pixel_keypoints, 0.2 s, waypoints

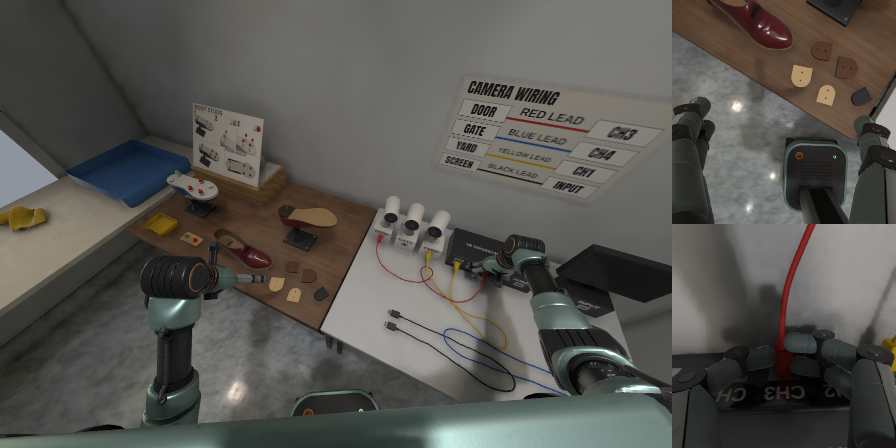R 541 199 828, 5 56 83, -91 -32 27, 8, tips 0 -15 129, 12 8 130, -12 12 130. L -270 152 597, -2 28 96, 100 -4 4, 126, tips 0 75 145, 12 -74 147, -12 -74 147. Base. Camera 786, 0 -65 -76

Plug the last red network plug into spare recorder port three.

R662559501646580503642577499t500514492i500489494m500488494 L376581500426581500371585500i500500500m500500500 B500500500
